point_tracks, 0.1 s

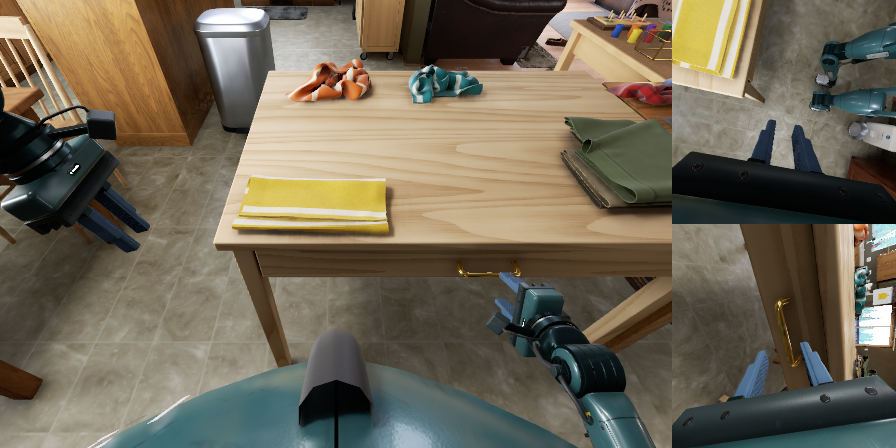R 324 128 616, 0 -29 96, 0 -96 -29, 45. L -275 13 434, 34 63 69, 0 74 -67, 24. Base. Head 0 48. Camera 1282, 0 -67 -74
0: (543.2, 327.8, 0.501)
1: (501.7, 304.8, 0.625)
2: (507.0, 274.4, 0.606)
10: (45.7, 165.0, 0.351)
11: (124.1, 245.4, 0.419)
12: (138.1, 220.7, 0.449)
base: (0.000, 0.000, 0.000)
head: (0.001, 0.837)

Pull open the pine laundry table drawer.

0: (541.6, 329.5, 0.505)
1: (501.0, 305.5, 0.629)
2: (506.3, 275.5, 0.610)
10: (45.6, 165.1, 0.351)
11: (124.1, 245.5, 0.419)
12: (138.0, 220.8, 0.449)
head: (0.002, 0.837)
